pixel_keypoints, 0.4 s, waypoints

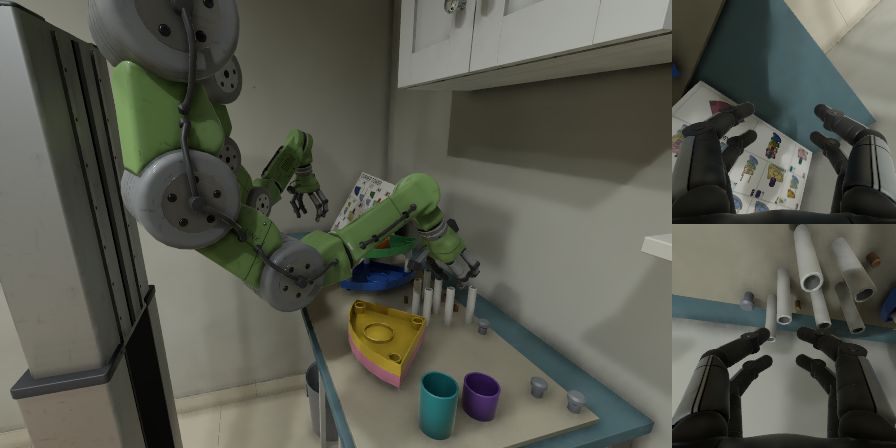R 280 117 766, 51 69 52, -50 -25 83, 29, tips 18 -23 147, 18 22 147, -18 22 146, -18 -22 146. L -89 -35 1171, 12 88 45, -84 -16 53, 66, tips 18 41 147, 18 -41 147, -18 -41 147, -18 41 147. Base. Camera 478, 0 -96 -29

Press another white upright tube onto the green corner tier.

R601524501629582497610568504t500500500i500500500m500500500r500500500 L469436500t500500500i500500500m500500500r500500500 B500500500
